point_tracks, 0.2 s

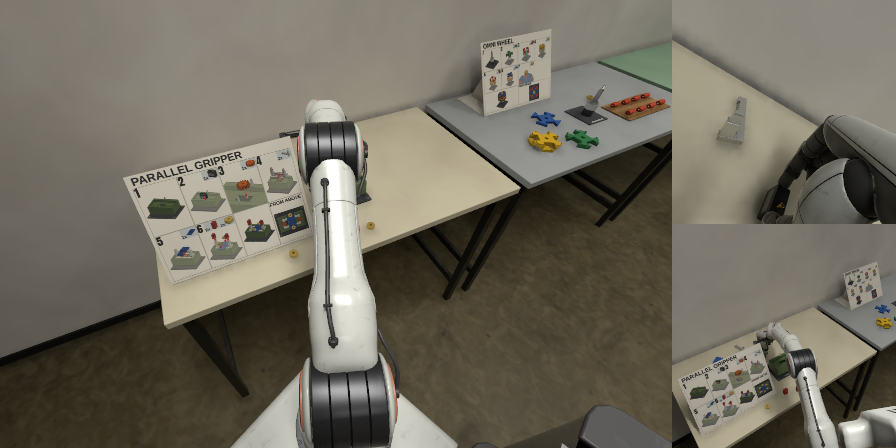R -93 -219 1157, 0 66 75, -25 -73 64, 17, tips 22 40 176, 22 95 177, 9 62 99, -14 57 88, -30 57 80. Base. Camera 756, 0 -67 -74
0: (307.2, 133.7, 1.067)
1: (310.3, 165.8, 1.145)
2: (308.3, 159.6, 1.169)
3: (0.022, 0.040, 0.176)
4: (0.022, 0.095, 0.177)
5: (0.009, 0.062, 0.099)
6: (-0.014, 0.057, 0.088)
7: (-0.030, 0.057, 0.080)
base: (0.000, 0.000, 0.000)

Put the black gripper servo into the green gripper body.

0: (307.2, 133.7, 1.067)
1: (309.9, 164.4, 1.150)
2: (308.7, 160.7, 1.164)
3: (0.024, 0.063, 0.169)
4: (0.025, 0.072, 0.171)
5: (0.009, 0.062, 0.095)
6: (-0.014, 0.058, 0.084)
7: (-0.029, 0.057, 0.077)
